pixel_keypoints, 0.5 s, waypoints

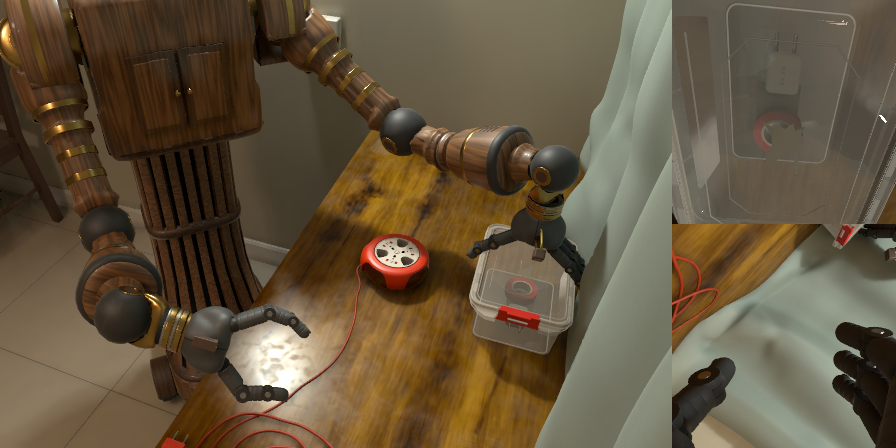R -69 193 804, 95 30 13, 29 -95 10, 76, tips 0 -47 145, 23 46 146, 0 46 147, -23 46 147. L 360 90 1076, 1 77 64, -94 -21 27, 126, tips 0 102 125, 23 -102 129, 0 -101 129, -23 -102 129. Camera 852, 0 -77 -63

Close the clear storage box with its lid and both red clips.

R369667500440753500461651500i500500500m500500500r500500500 L691457480644530480726547471t500500500i500500500m500499499r500500500
